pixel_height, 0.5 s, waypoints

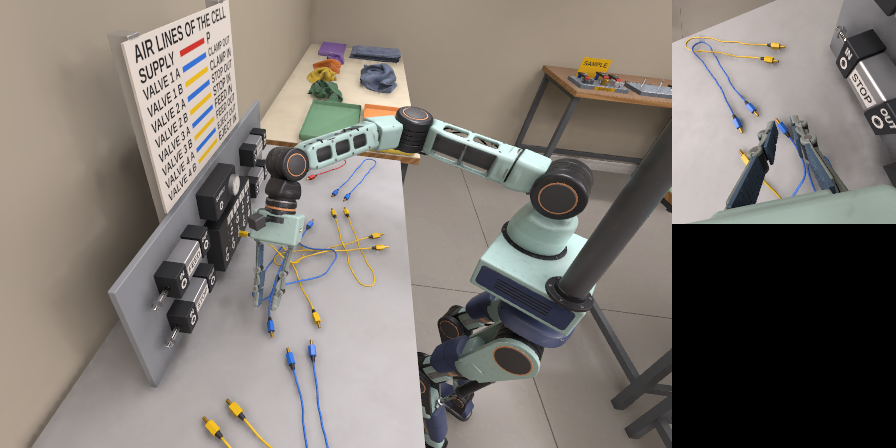R -93 606 499, -9 85 -52, -98 0 18, 25. Base. Camera 692, 5 62 78, 100 -8 0

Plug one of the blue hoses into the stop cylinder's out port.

R270309045500482500505 B500500500
